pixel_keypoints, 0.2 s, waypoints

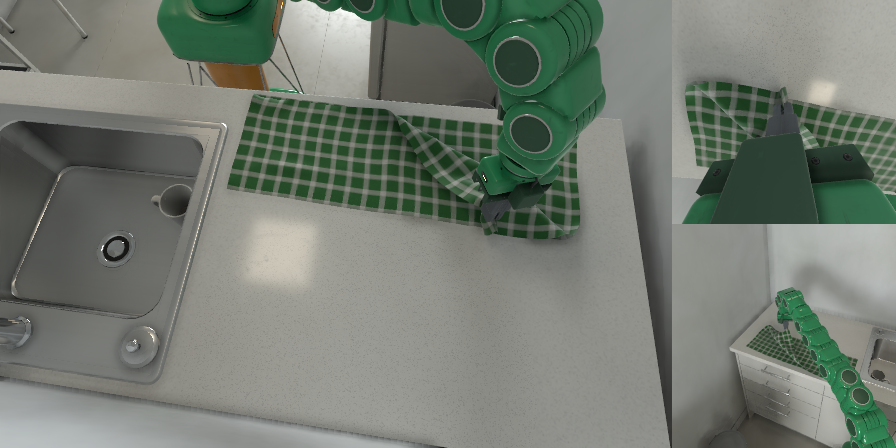R 255 -22 619, 4 49 87, -98 20 -7, 2. Camera 1564, -5 -35 -93

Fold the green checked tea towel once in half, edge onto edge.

R720341462690428462676437453
